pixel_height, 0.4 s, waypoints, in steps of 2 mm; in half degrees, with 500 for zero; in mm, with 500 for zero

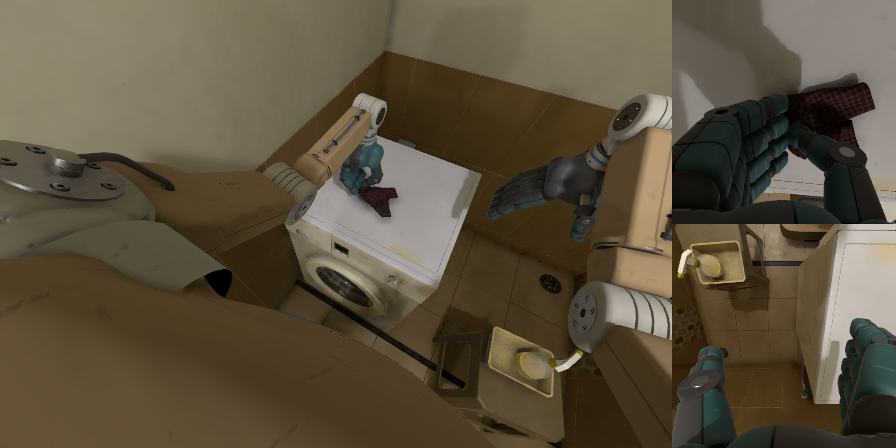R 504 505 344, 0 100 0, -85 0 53, 156, tips 0 -96 181, 43 93 184, 14 93 184, -14 93 184, -43 93 184. L 85 639 585, 0 100 0, 92 0 -39, 0, tips 0 16 179, 43 -5 183, 14 -5 183, -14 -5 183, -43 -5 183. Camera 1554, 0 84 54, 100 0 0

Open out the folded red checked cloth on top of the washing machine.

R536215525500500500500t500500500i500500500m500500500r500500500l500500500 L355182451500500500500t500475487i500511495m500511495r500511495l500510495
